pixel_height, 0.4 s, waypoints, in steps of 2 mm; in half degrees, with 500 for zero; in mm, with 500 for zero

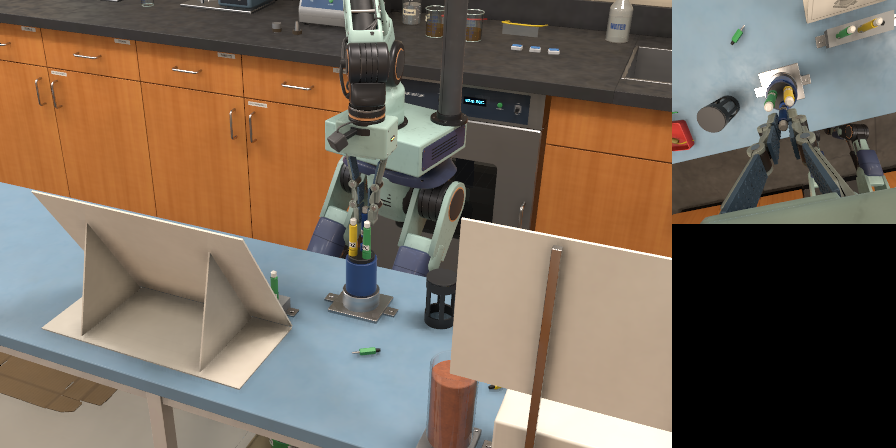R 51 696 1335, 0 100 0, -92 0 40, 12. Camera 1691, 0 48 88, 100 1 0

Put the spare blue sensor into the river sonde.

R365214495500500500488
